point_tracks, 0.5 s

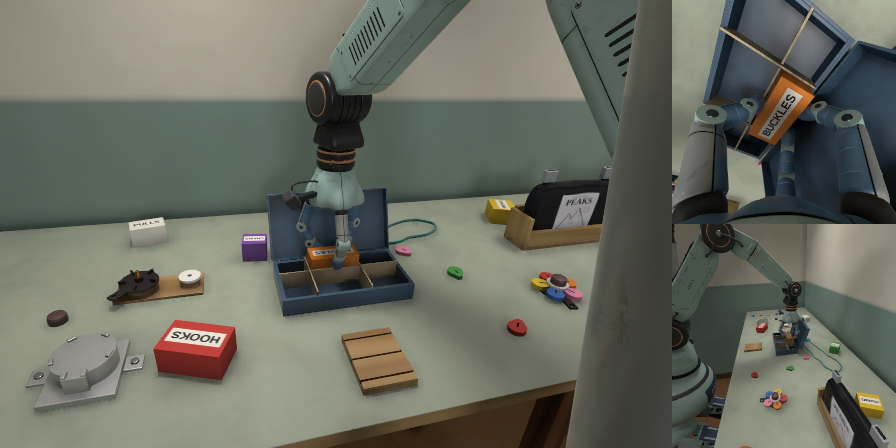R -7 48 672, -4 92 40, -28 -39 88, 35, tips 0 -32 147, 16 16 143, -17 16 144. Base. Camera 386, 4 -90 -44
0: (333.8, 183.7, 0.624)
1: (335.5, 258.8, 0.647)
2: (326.7, 244.0, 0.696)
3: (0.000, -0.032, 0.147)
4: (0.016, 0.016, 0.143)
5: (-0.017, 0.016, 0.144)
base: (0.000, 0.000, 0.000)

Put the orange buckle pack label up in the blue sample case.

0: (333.7, 183.9, 0.624)
1: (336.5, 260.8, 0.642)
2: (325.7, 242.6, 0.701)
3: (0.000, -0.039, 0.146)
4: (0.025, 0.020, 0.144)
5: (-0.026, 0.020, 0.145)
